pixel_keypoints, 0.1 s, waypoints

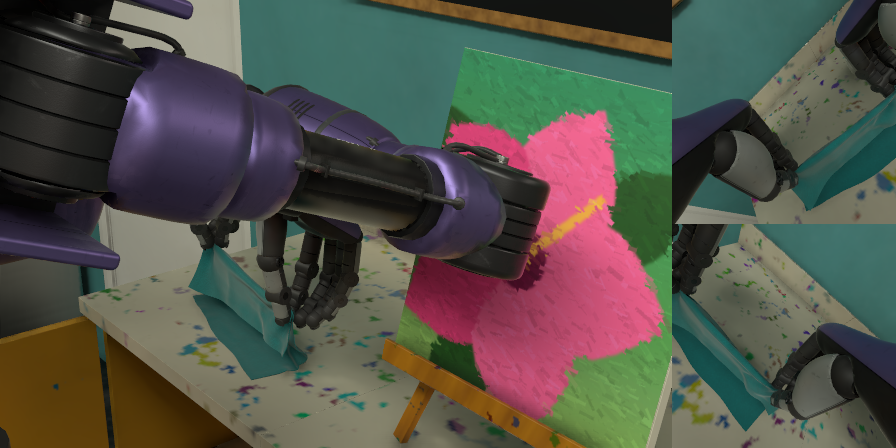R -70 130 1704, -12 96 25, 75 -8 66, 0, tips 26 69 218, 37 92 220, 6 87 219, -22 88 212, -48 91 191. L -205 17 1920, 5 93 37, -93 18 -33, 0, tips 25 -62 218, 36 -84 218, 7 -85 218, -22 -88 213, -48 -91 191. Camera 824, -2 -93 -36

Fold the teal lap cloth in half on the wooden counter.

R458517499444630498454627498t501516495i499490496m500496498 L371415497369515496381512496t502488497i500503499m501500500r500500500l500500500
